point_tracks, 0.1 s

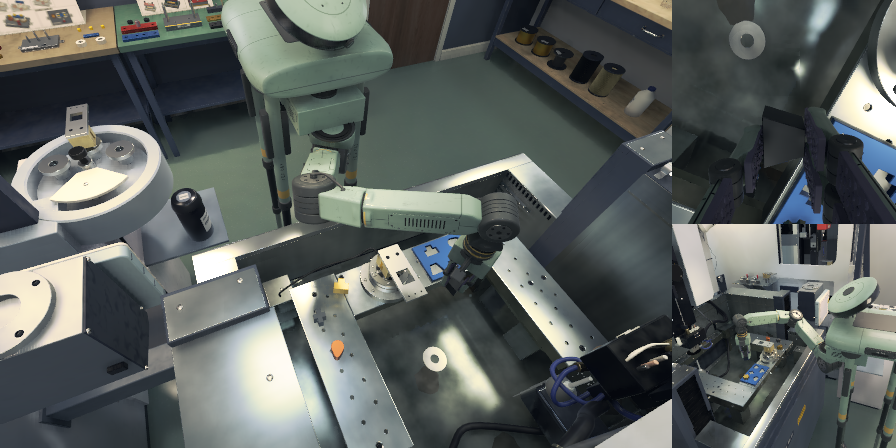R 287 137 817, -3 60 80, -75 -54 38, 27. Base. Camera 814, 3 -59 -80
0: (472.7, 253.5, 0.721)
1: (464.2, 286.4, 0.808)
2: (446.6, 274.4, 0.826)
base: (0.000, 0.000, 0.000)

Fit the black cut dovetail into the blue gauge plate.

0: (462.1, 236.2, 0.748)
1: (451.9, 269.6, 0.835)
2: (441.2, 258.0, 0.854)
